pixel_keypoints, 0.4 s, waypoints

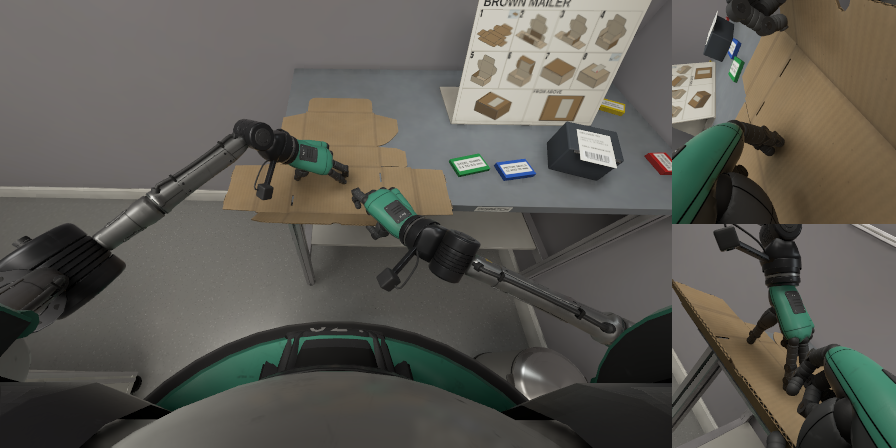R 58 -17 555, -28 9 96, -49 -87 -6, 23, tips 17 20 107, 17 72 108, 6 43 74, -10 40 67, -21 39 60. L -40 -119 648, 4 14 99, -100 -2 4, 96, tips 15 13 123, 24 -107 124, 6 -106 125, -10 -40 66, -22 -39 60. Base. Head 0 57. Camera 516, 0 -50 -87

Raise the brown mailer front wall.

R547442495532476497528453507t498505497m500500499r500500500l500500500 L481409525463435516504437524t502496501i505509503m500500500r500501500l501500501 B500500500
